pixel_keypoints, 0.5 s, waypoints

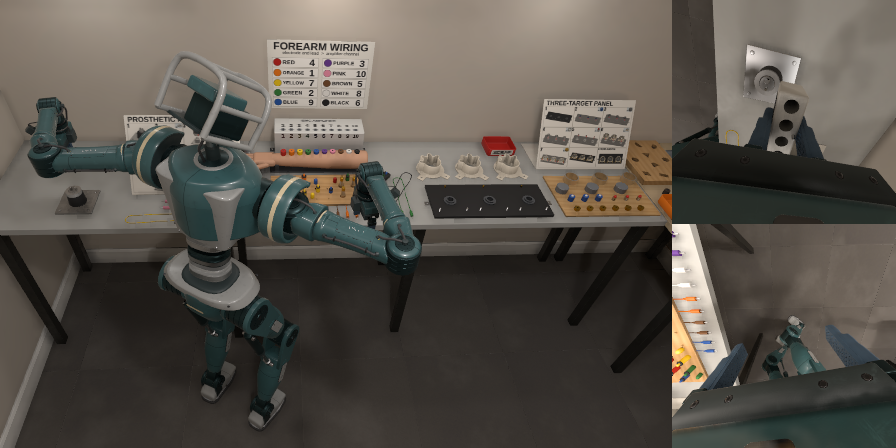R 86 0 1564, -6 71 70, 29 69 -66, 110. L -952 -236 1767, -6 71 70, -7 -71 70, 30. Base. Camera 2120, 6 -71 -71

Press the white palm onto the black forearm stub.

R530456500 L222360500234398495232404506 B500500500
